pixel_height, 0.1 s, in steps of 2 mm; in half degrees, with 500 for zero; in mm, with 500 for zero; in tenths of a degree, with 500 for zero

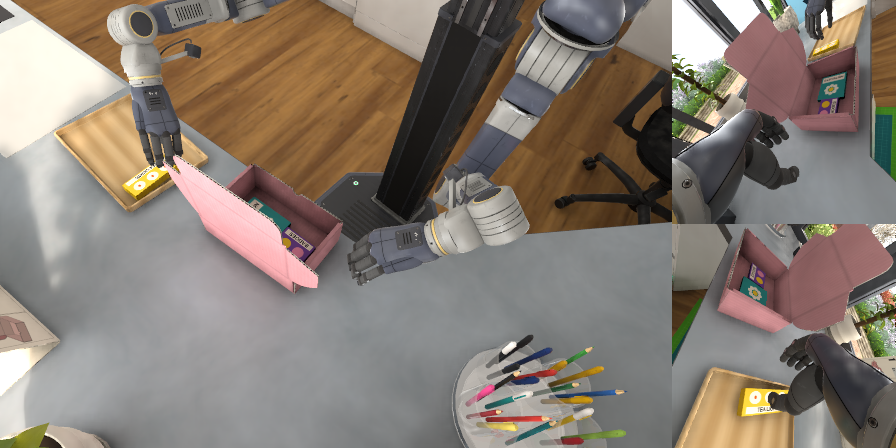R -281 697 576, -16 98 -10, 50 -1 -87, 51, tips 15 14 124, 21 80 125, 4 81 125, -13 81 122, -27 83 109. L 144 652 312, -14 99 -1, 99 14 6, 45, tips 15 -17 125, 21 -77 126, 4 -77 125, -12 -77 121, -28 -79 109. Base. Camera 1554, 10 86 51, 99 -11 0

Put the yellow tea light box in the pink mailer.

R157149425498483503501t500500500i500500500m500500500r500500500l500500500 L373262451500500500501t500500500i500499500m500500500r500500500l500500500 B500500500
